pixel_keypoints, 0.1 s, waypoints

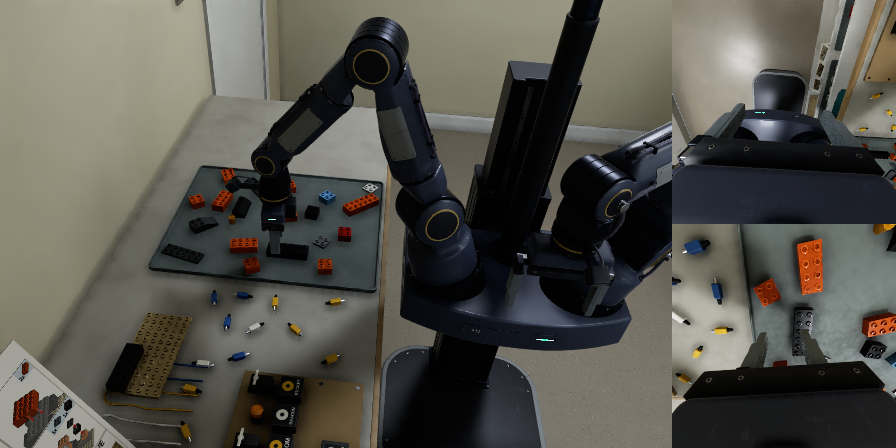R -133 37 1251, -3 77 64, 1 -64 77, 47. L 335 123 878, -4 77 64, -99 -11 7, 110. Base. Camera 906, 4 -77 -64

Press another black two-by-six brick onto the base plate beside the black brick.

R448455520447532520451504519 L734530500669608500753623500 B500501500
